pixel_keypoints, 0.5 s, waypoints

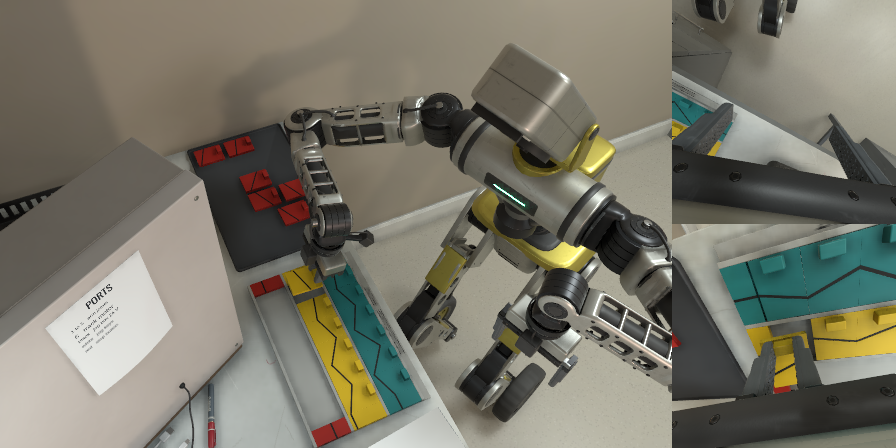R -43 105 1322, -18 54 82, 39 81 -44, 21. L 332 230 1060, -1 61 79, 69 58 -44, 110. Base. Camera 1176, 1 -61 -80

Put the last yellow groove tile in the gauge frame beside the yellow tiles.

R489529500477565497481577503 L707645500 B500500500
